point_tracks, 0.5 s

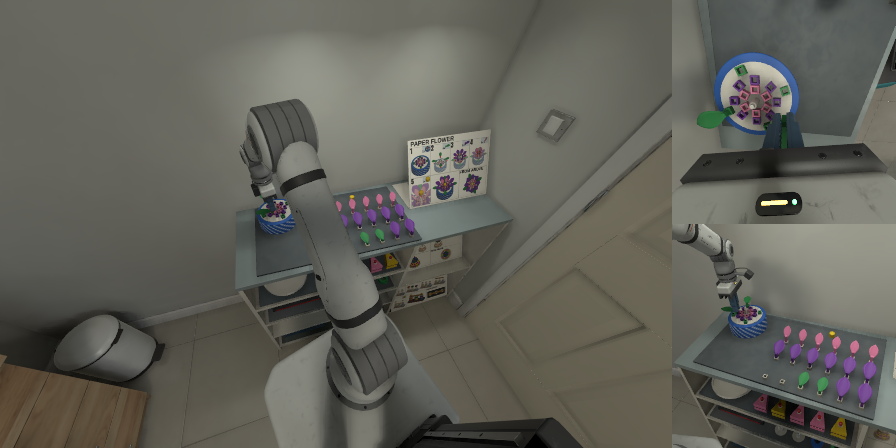R -244 -66 855, 4 68 74, 44 65 -62, 7. Camera 724, 0 -68 -73
0: (262.5, 180.1, 0.767)
1: (270.2, 203.7, 0.863)
2: (272.1, 208.0, 0.847)

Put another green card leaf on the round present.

0: (252.8, 181.6, 0.791)
1: (260.3, 204.9, 0.885)
2: (262.8, 207.6, 0.875)
